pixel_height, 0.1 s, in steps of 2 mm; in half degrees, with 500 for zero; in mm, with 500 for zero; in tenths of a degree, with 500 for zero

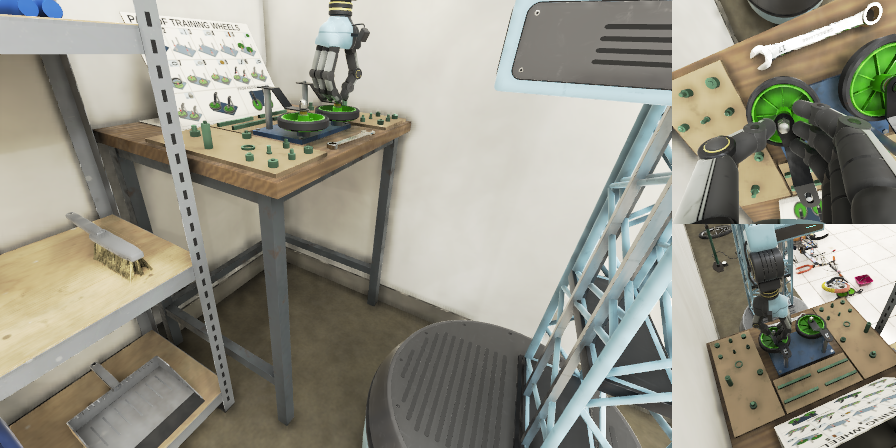R 8 112 950, 0 100 0, -81 0 -59, 22, tips 0 -23 176, 30 20 178, 0 22 178, -30 20 178. Base. Camera 1012, 2 49 87, 100 -3 0

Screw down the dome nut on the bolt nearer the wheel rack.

R337091450500500500492t500505500i500494500m500496500r500495500 B500500500
